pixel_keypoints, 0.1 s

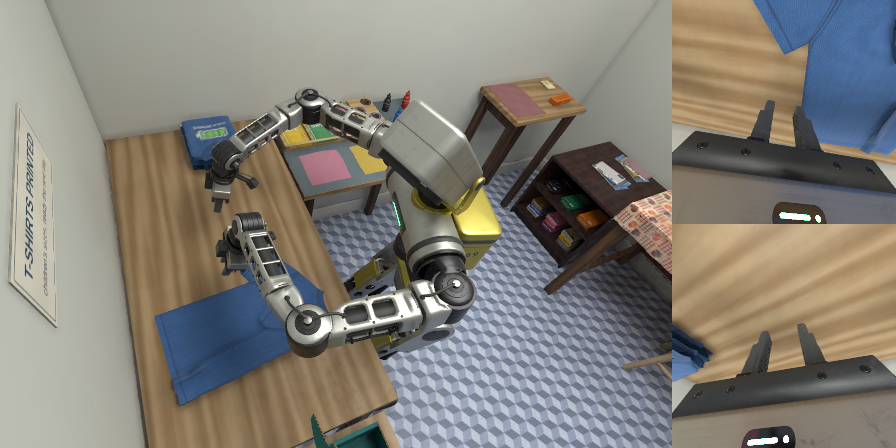R -356 -65 1179, -34 55 76, 12 83 -54, 38. L -296 112 1052, -45 52 73, 21 85 -48, 27. Base. Camera 1028, 15 -61 -78

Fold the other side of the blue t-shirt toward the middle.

R391435497387462497387485497 L393539489381586484379558488 B500500500
